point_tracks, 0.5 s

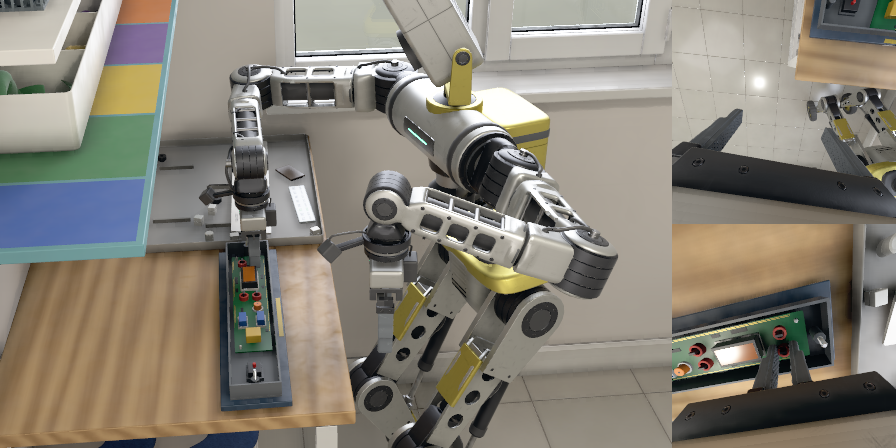R -158 67 1936, 0 87 50, -11 -49 86, 16. L 73 143 1489, 1 86 51, 4 -51 86, 110. Base. Camera 1075, -1 -86 -51
0: (250.8, 203.2, 1.876)
1: (254.1, 262.3, 1.920)
2: (253.3, 252.7, 1.951)
10: (385.3, 250.8, 1.428)
11: (383.6, 294.1, 1.545)
12: (384.1, 345.5, 1.433)
base: (0.000, 0.000, 0.000)

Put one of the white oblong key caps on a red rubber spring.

0: (250.7, 201.2, 1.874)
1: (254.2, 262.2, 1.912)
2: (253.1, 248.4, 1.956)
10: (385.5, 250.6, 1.428)
11: (383.7, 294.0, 1.545)
12: (384.3, 345.4, 1.433)
